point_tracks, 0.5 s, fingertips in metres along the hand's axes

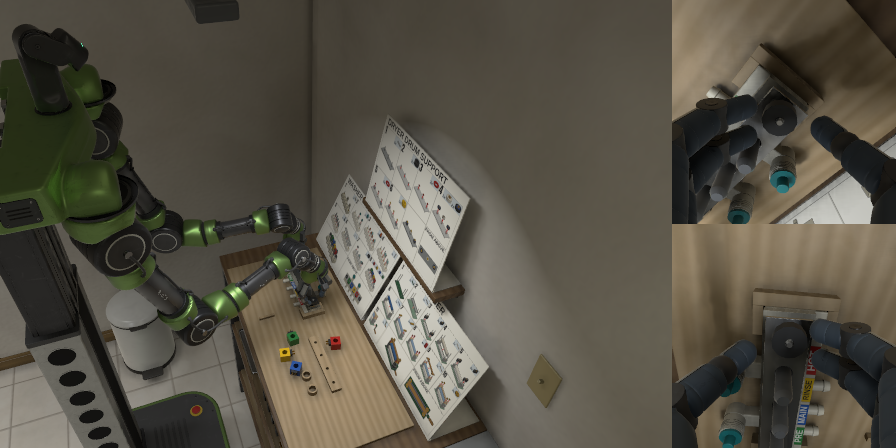R -70 231 1691, -3 76 64, -84 32 -43, 36, tips 0 -28 146, 12 26 146, -12 26 147. L -143 115 1824, -3 76 65, 54 -53 65, 36, tips 0 27 145, 12 -26 146, -12 -26 147. Base. Camera 1353, 4 -76 -65
0: (313.5, 268.6, 1.614)
1: (320.7, 291.7, 1.703)
2: (305.5, 298.4, 1.679)
3 thumb: (0.000, -0.028, 0.146)
4 index: (0.012, 0.026, 0.146)
5 middle: (-0.012, 0.026, 0.147)
10: (292.9, 230.1, 1.746)
11: (298.2, 251.6, 1.842)
12: (288.7, 260.9, 1.806)
13 thumb: (0.000, 0.027, 0.145)
14 index: (0.012, -0.026, 0.146)
15 middle: (-0.012, -0.026, 0.147)
base: (0.000, 0.000, 0.000)

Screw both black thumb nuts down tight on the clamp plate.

0: (312.4, 271.5, 1.622)
1: (319.5, 294.4, 1.711)
2: (304.5, 301.1, 1.687)
3 thumb: (0.000, -0.027, 0.146)
10: (292.7, 232.6, 1.754)
11: (298.0, 254.0, 1.850)
12: (288.5, 263.3, 1.813)
13 thumb: (0.000, 0.027, 0.146)
15 middle: (-0.012, -0.027, 0.147)
